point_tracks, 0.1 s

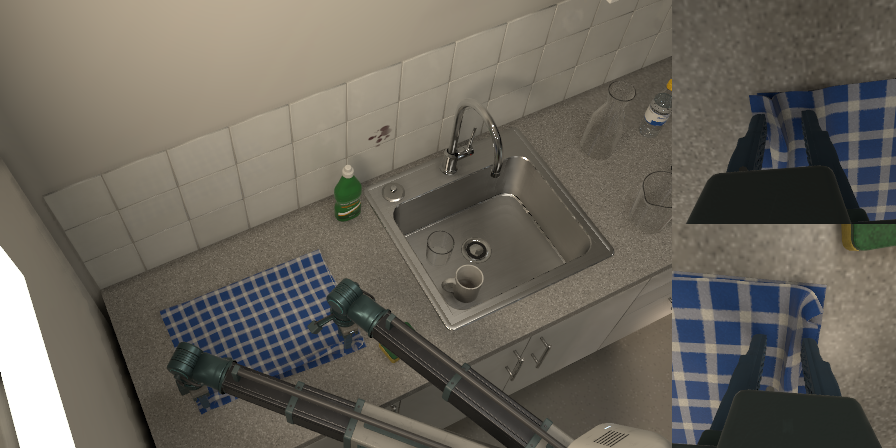R 22 292 1903, 1 53 85, 38 79 -49, 28. L -325 424 1825, 1 53 85, -42 -77 48, 28. Camera 2710, -1 -53 -85
0: (343.8, 317.7, 1.801)
1: (340.1, 329.3, 1.915)
2: (347.3, 345.6, 1.891)
10: (194.0, 379.1, 1.723)
11: (198.9, 387.5, 1.837)
12: (205.6, 404.9, 1.814)

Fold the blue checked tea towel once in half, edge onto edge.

0: (343.7, 318.5, 1.804)
1: (340.0, 330.0, 1.918)
2: (347.2, 346.3, 1.894)
10: (194.4, 379.4, 1.728)
11: (199.3, 387.8, 1.841)
12: (205.9, 405.2, 1.818)
